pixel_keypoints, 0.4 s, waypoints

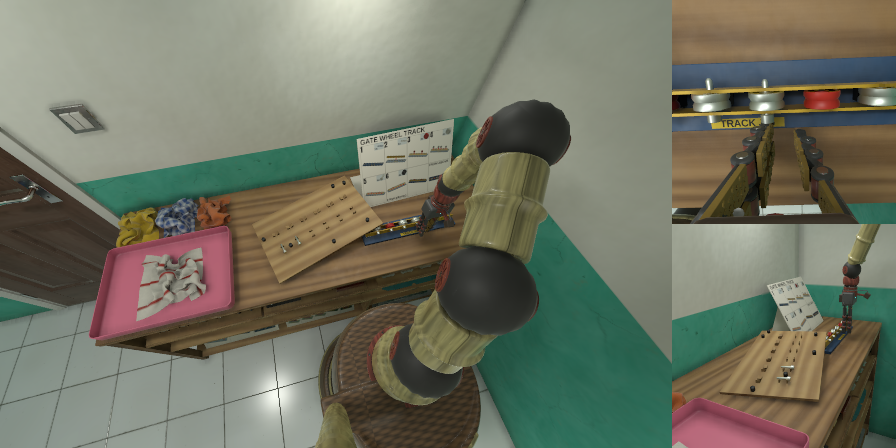R 355 19 1022, -1 52 85, 97 -21 14, 23. Base. Camera 932, 0 -52 -85

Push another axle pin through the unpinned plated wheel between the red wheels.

R597480503 B500499500
